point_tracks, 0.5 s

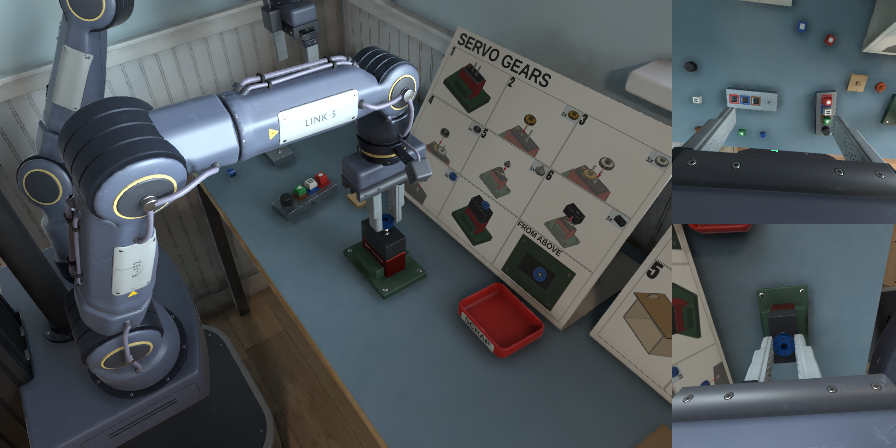R 74 -10 797, 8 72 68, -85 41 -33, 24. L -71 -288 970, 8 72 69, 53 56 -64, 110. Base. Camera 662, -8 -72 -69
0: (382.6, 150.3, 0.715)
1: (396.5, 210.3, 0.805)
2: (372.3, 222.2, 0.790)
10: (286.6, -3.3, 0.888)
11: (313.9, 77.5, 0.929)
12: (279.5, 51.2, 1.012)
base: (0.000, 0.000, 0.000)

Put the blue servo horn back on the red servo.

0: (383.2, 152.9, 0.717)
1: (390.6, 215.7, 0.802)
2: (379.5, 221.1, 0.795)
10: (286.5, -3.2, 0.888)
11: (313.9, 77.5, 0.929)
12: (279.5, 51.2, 1.012)
